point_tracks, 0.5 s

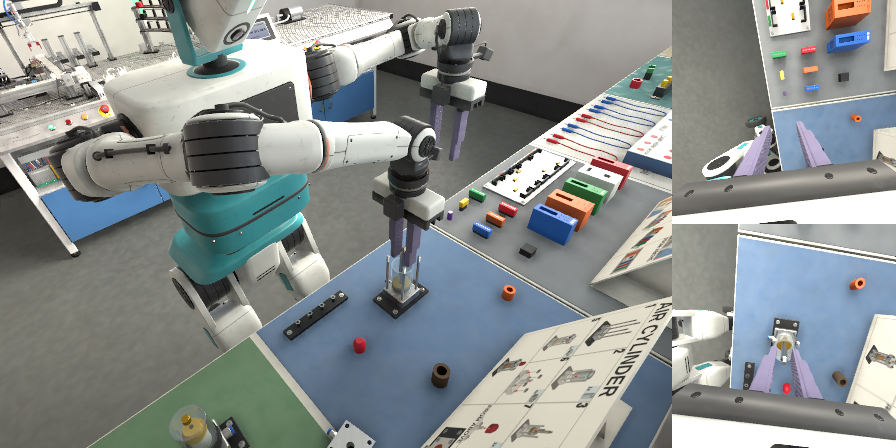R 136 62 766, 7 76 65, 65 46 -61, 26. L 249 -171 873, 7 76 65, 65 46 -61, 46. Base. Camera 684, -7 -76 -65
0: (405.2, 207.1, 0.688)
1: (393.8, 248.0, 0.780)
2: (411.0, 259.7, 0.752)
10: (449.3, 98.3, 0.796)
11: (454.8, 153.9, 0.853)
12: (431.3, 144.2, 0.893)
base: (0.000, 0.000, 0.000)

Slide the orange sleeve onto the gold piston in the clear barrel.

0: (404.3, 189.6, 0.658)
1: (392.5, 234.3, 0.750)
2: (410.5, 245.9, 0.722)
10: (467.2, 108.6, 0.754)
11: (471.8, 166.4, 0.811)
12: (446.3, 155.6, 0.852)
